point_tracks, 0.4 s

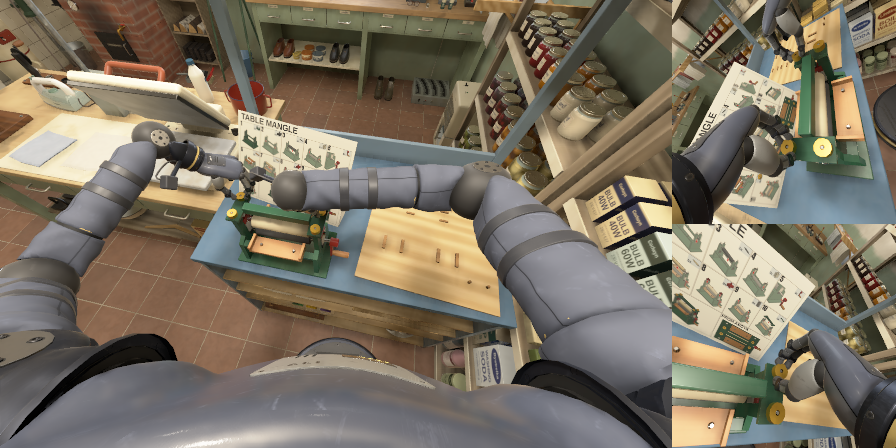R -41 -40 641, -1 53 85, 48 -75 46, 17, tips 15 30 124, 24 61 125, 6 63 125, -10 41 57, -22 42 52. L -266 -81 665, 0 53 85, -96 24 -15, 17, tips 16 -30 124, 24 -62 125, 6 -63 125, -10 -41 57, -22 -41 52. Base. Camera 748, 0 -52 -85
0: (316.8, 177.2, 0.539)
1: (315.9, 213.1, 0.632)
2: (322.9, 203.3, 0.649)
3: (0.015, 0.030, 0.124)
4: (0.024, 0.061, 0.125)
5: (0.006, 0.063, 0.125)
6: (-0.010, 0.041, 0.057)
7: (-0.022, 0.042, 0.052)
10: (221.4, 161.4, 0.563)
11: (231.9, 195.1, 0.663)
12: (245.6, 192.2, 0.668)
13: (0.016, -0.030, 0.124)
14: (0.024, -0.062, 0.125)
15: (0.006, -0.063, 0.125)
16: (-0.010, -0.041, 0.057)
17: (-0.022, -0.041, 0.052)
base: (0.000, 0.000, 0.000)

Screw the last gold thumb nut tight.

0: (316.5, 177.2, 0.538)
1: (316.9, 210.9, 0.635)
2: (322.0, 205.6, 0.644)
3: (0.017, 0.046, 0.119)
4: (0.022, 0.053, 0.123)
5: (0.006, 0.054, 0.122)
6: (-0.010, 0.043, 0.056)
7: (-0.022, 0.042, 0.051)
10: (221.1, 161.1, 0.563)
11: (234.6, 193.9, 0.664)
12: (242.7, 193.0, 0.666)
13: (0.016, -0.044, 0.120)
14: (0.023, -0.053, 0.123)
15: (0.006, -0.058, 0.123)
16: (-0.010, -0.043, 0.056)
17: (-0.022, -0.042, 0.051)
